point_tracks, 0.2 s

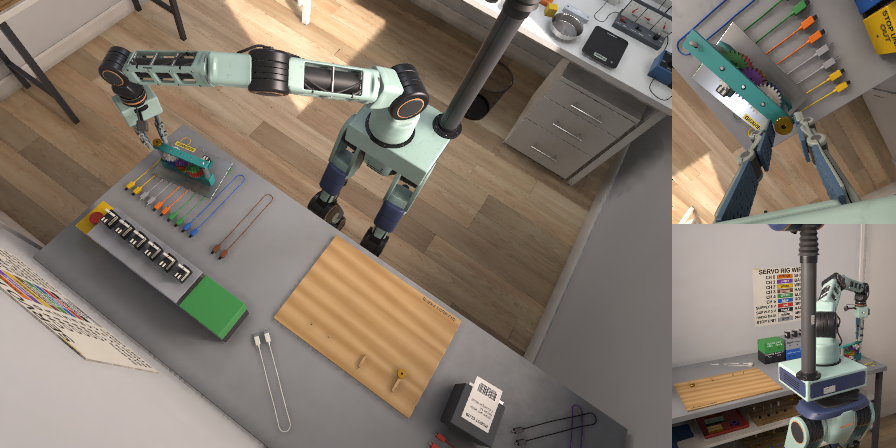R -526 -246 1165, -11 40 91, -80 51 -32, 31. Base. Camera 1173, 11 -40 -91
0: (141.0, 111.9, 1.056)
1: (162.7, 134.8, 1.173)
2: (146.3, 142.5, 1.157)
base: (0.000, 0.000, 0.000)

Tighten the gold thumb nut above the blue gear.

0: (141.3, 111.6, 1.056)
1: (159.9, 132.1, 1.176)
2: (149.6, 144.8, 1.155)
